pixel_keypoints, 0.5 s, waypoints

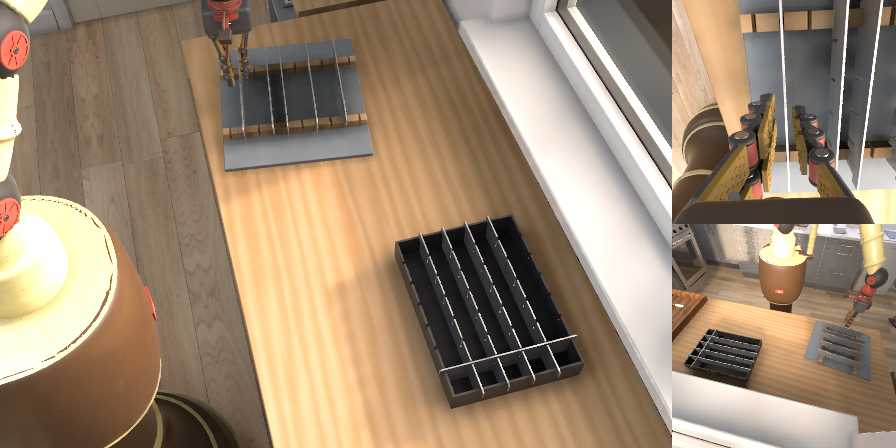R -204 -313 1685, 3 58 81, 99 -11 4, 16. Base. Camera 1284, -3 -58 -81

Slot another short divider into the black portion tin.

R396222514 B500500500
